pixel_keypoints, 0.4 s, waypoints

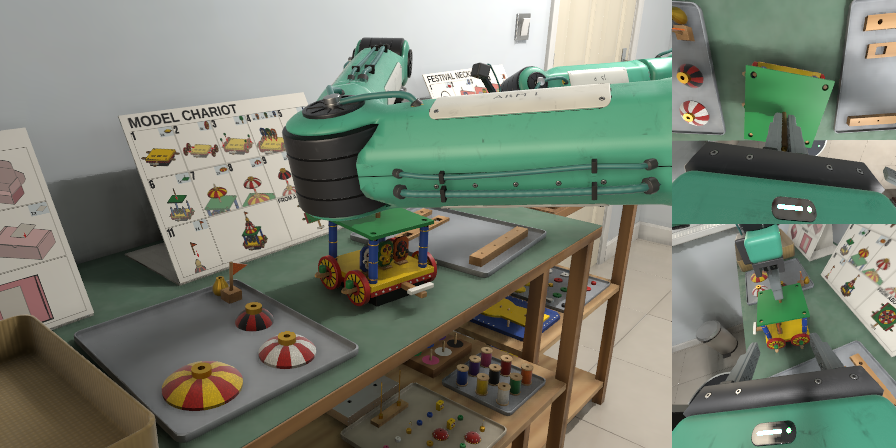R 198 -101 1047, -68 67 -28, -58 -27 77, 75. L 67 -39 965, 0 94 34, 81 -19 55, 7. Base. Camera 436, 0 -94 -33

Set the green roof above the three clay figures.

R657345500 L543352501546463499535466504 B500500500
